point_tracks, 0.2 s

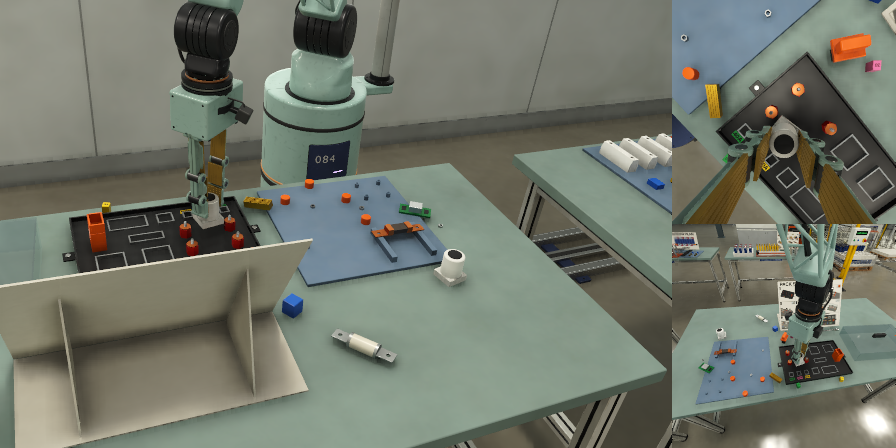R -253 -49 1346, -10 82 56, -43 47 -77, 40. Base. Camera 1617, 10 -82 -56
0: (206.6, 144.1, 1.278)
1: (215.5, 191.3, 1.369)
2: (198.0, 205.0, 1.323)
base: (0.000, 0.000, 0.000)

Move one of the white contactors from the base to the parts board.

0: (217.7, 125.5, 1.260)
1: (224.6, 175.6, 1.347)
2: (210.1, 186.8, 1.308)
